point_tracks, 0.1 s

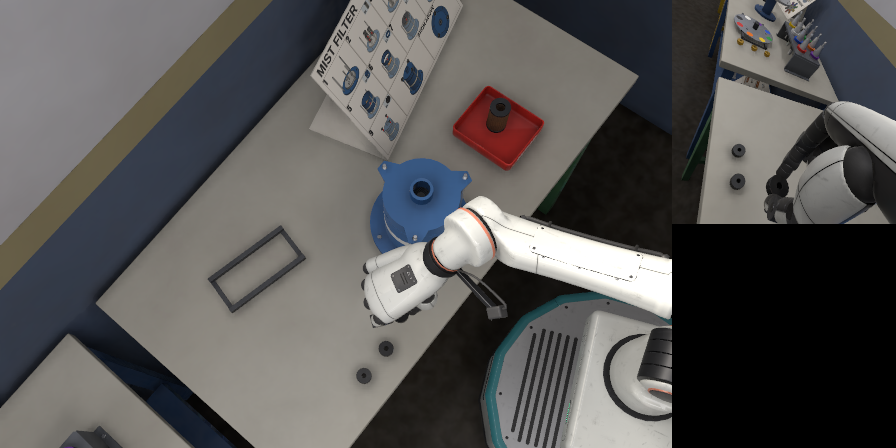R 115 159 1290, 9 31 95, -93 37 -3, 11, tips 22 44 176, 22 89 178, 9 64 89, -14 61 79, -31 59 72. Camera 2308, -9 -31 -95
0: (399.1, 297.4, 1.177)
1: (407.3, 308.7, 1.291)
2: (391.5, 315.1, 1.290)
3: (0.022, 0.044, 0.176)
4: (0.022, 0.089, 0.178)
5: (0.009, 0.064, 0.089)
6: (-0.014, 0.061, 0.079)
7: (-0.031, 0.059, 0.072)

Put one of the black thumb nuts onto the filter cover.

0: (400.2, 288.3, 1.145)
1: (406.1, 302.0, 1.259)
2: (395.4, 306.2, 1.258)
3: (0.022, 0.059, 0.171)
4: (0.024, 0.074, 0.173)
6: (-0.014, 0.062, 0.079)
7: (-0.030, 0.059, 0.072)
